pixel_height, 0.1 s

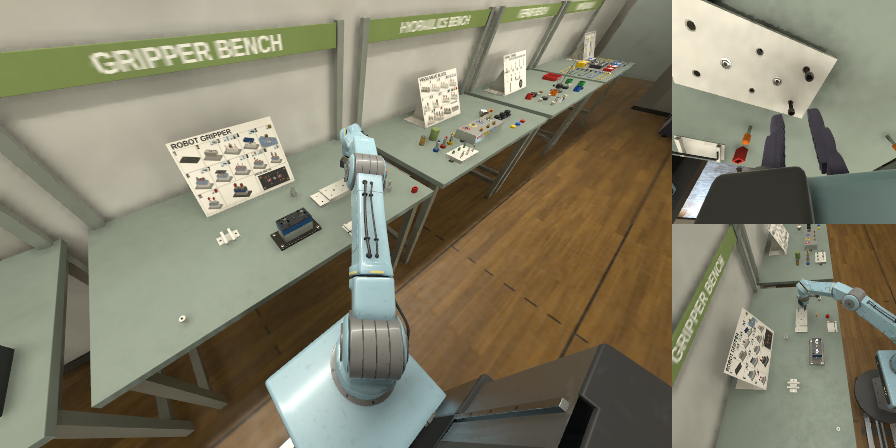R 62 597 838, 0 100 0, 34 0 94, 24. Base. Camera 665, 0 73 68, 100 0 0

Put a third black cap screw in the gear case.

R349179059500500500500
